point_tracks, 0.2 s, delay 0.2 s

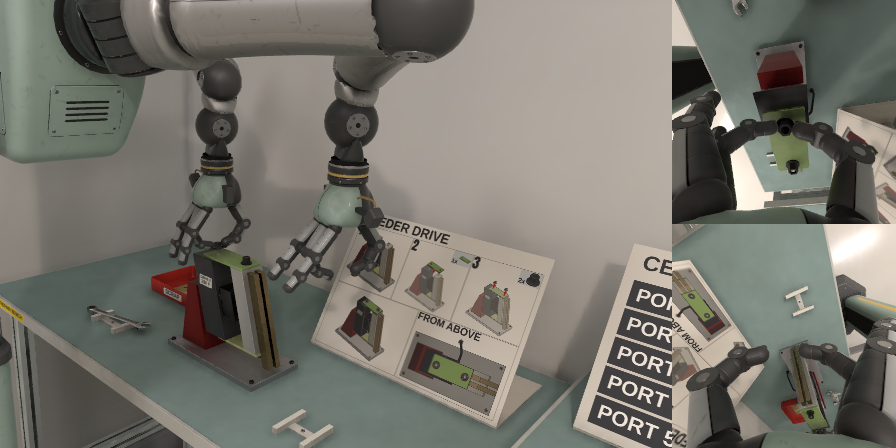R 8 80 928, -6 96 27, -86 9 -50, 30, tips 0 -25 129, 23 99 132, 0 23 131, -23 102 129. L -227 46 1172, -5 96 28, 81 -13 58, 14, tips 0 18 129, 23 -77 145, 0 -14 131, -23 -78 145. Base. Camera 598, 6 -96 -28
0: (345.4, 199.0, 0.895)
1: (354.5, 273.7, 0.940)
2: (326.1, 278.2, 0.915)
3: (0.000, -0.025, 0.129)
4: (0.023, 0.099, 0.132)
5: (0.000, 0.023, 0.131)
6: (-0.023, 0.102, 0.129)
10: (216.1, 185.7, 1.138)
11: (224.3, 245.6, 1.182)
12: (207.9, 248.2, 1.162)
13: (0.000, 0.018, 0.129)
14: (0.023, -0.077, 0.145)
15: (0.000, -0.014, 0.131)
16: (-0.023, -0.078, 0.145)
base: (0.000, 0.000, 0.000)

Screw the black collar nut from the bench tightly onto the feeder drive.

0: (345.4, 198.9, 0.895)
1: (354.5, 273.6, 0.940)
2: (326.1, 278.1, 0.915)
4: (0.023, 0.103, 0.128)
6: (-0.023, 0.103, 0.130)
10: (216.4, 186.6, 1.139)
11: (221.1, 247.0, 1.179)
12: (211.3, 248.4, 1.167)
13: (0.000, 0.010, 0.125)
15: (0.000, -0.002, 0.124)
